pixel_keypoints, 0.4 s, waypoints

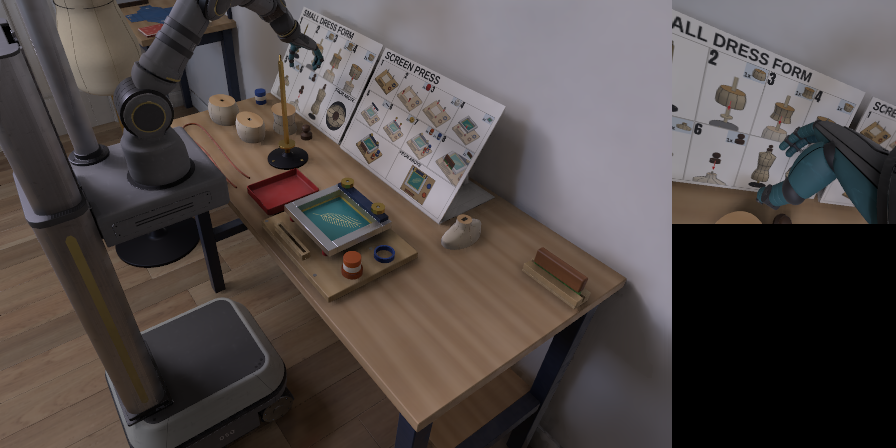R -94 -464 1443, -16 54 83, 98 -3 21, 53, tips 12 6 105, 18 72 105, 3 72 105. Base. Camera 762, 0 -77 -64

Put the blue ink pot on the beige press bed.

R435221577419262579445259580t500500500m500500500 B500500500
